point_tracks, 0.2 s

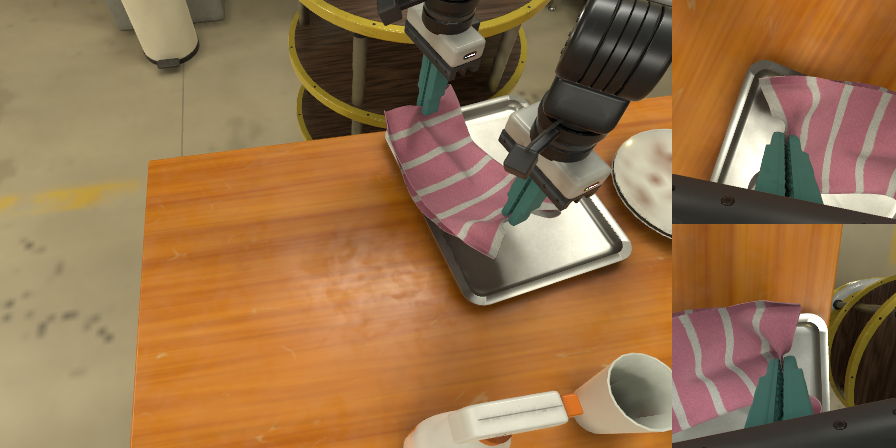R 141 -185 712, 1 51 86, -45 -77 46, 4. L 237 -16 612, 1 50 87, -45 -77 45, 3. Camera 654, -1 -51 -86
0: (442.1, 34.6, 0.609)
1: (431.4, 107.0, 0.707)
2: (423.0, 97.0, 0.717)
10: (550.7, 152.7, 0.509)
11: (510.0, 203.8, 0.618)
12: (521.0, 217.2, 0.607)

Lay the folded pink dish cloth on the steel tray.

0: (468.5, 34.0, 0.622)
1: (453.0, 104.6, 0.720)
2: (447.1, 95.8, 0.730)
10: (563.5, 156.4, 0.517)
11: (522.1, 207.2, 0.625)
12: (530.2, 219.2, 0.616)
